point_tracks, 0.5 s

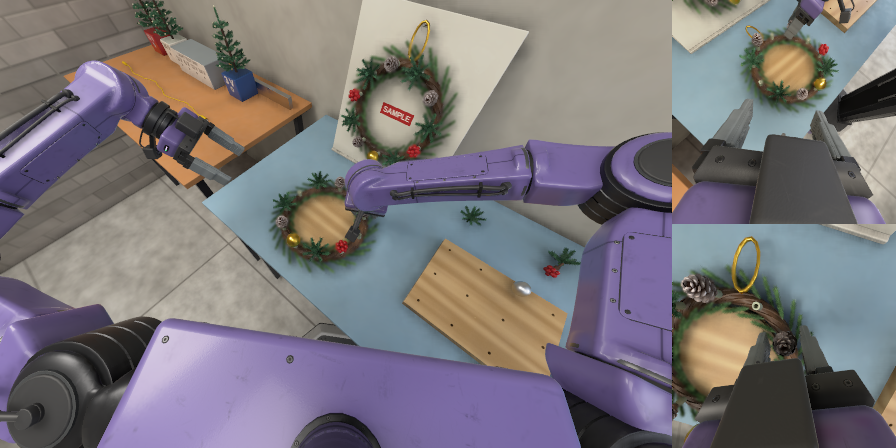R 81 -35 619, 10 17 98, 97 19 -13, 44. L -239 -138 509, 70 43 57, -10 85 -52, 84. Base. Camera 571, 0 -52 -86
0: (366.1, 198.1, 0.501)
1: (352.9, 208.1, 0.623)
2: (375.9, 212.3, 0.615)
10: (170.4, 126.8, 0.440)
11: (221.3, 179.6, 0.482)
12: (237.0, 146.9, 0.536)
base: (0.000, 0.000, 0.000)

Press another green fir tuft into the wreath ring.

0: (368.9, 189.0, 0.463)
1: (354.4, 201.7, 0.585)
2: (378.9, 206.2, 0.576)
